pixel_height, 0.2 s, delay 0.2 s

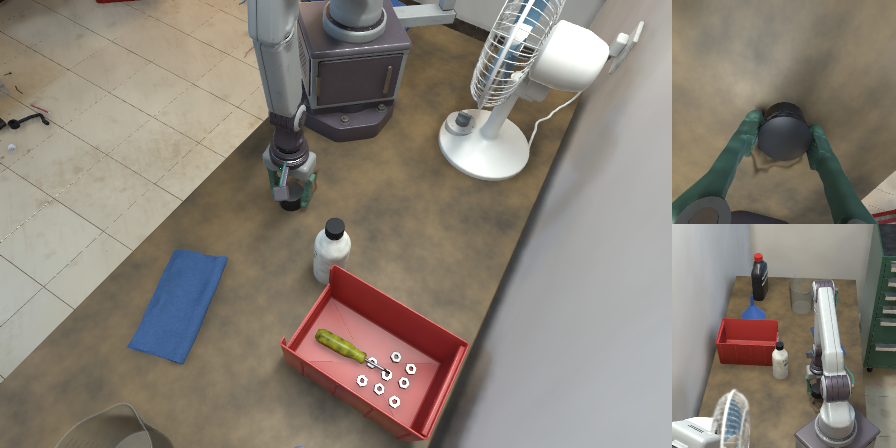R -44 696 481, 0 100 0, -93 0 37, 47. Camera 723, 6 86 51, 100 -7 0

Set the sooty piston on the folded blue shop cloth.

R290183059500500500490
